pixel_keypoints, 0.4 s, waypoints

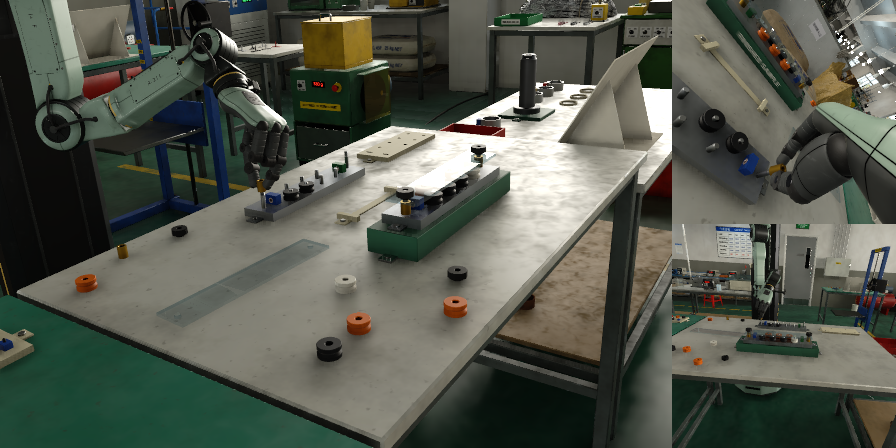R -135 -81 1211, -7 99 10, 78 12 -61, 1, tips 19 42 148, 22 71 149, 8 54 76, -14 51 68. Base. Camera 435, -6 -93 -37

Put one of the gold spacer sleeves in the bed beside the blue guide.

R429337502422436501428436503t505519494i502483494m500499500r500499501 B500500500
